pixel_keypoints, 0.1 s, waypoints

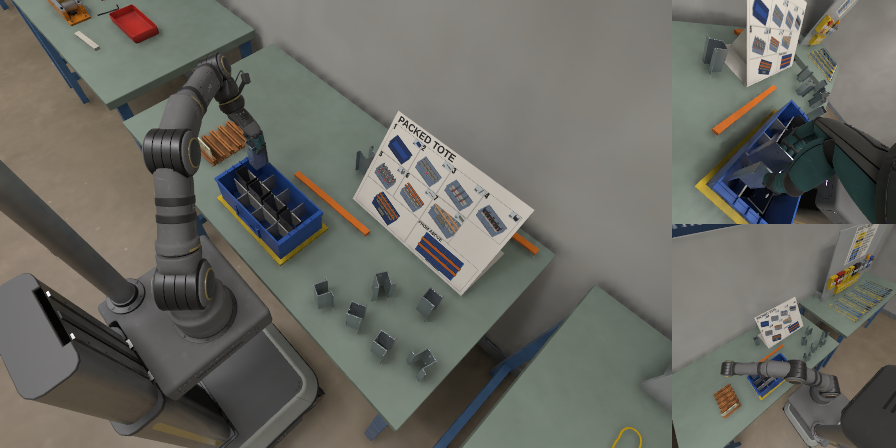R -224 -218 1122, -9 45 89, 68 68 -28, 29, tips 13 18 104, 17 59 105, 4 60 105. Base. Camera 1031, 0 -52 -85

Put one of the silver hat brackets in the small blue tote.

R415344514415380511422393516t501520495i500487497m500493498 B500500500
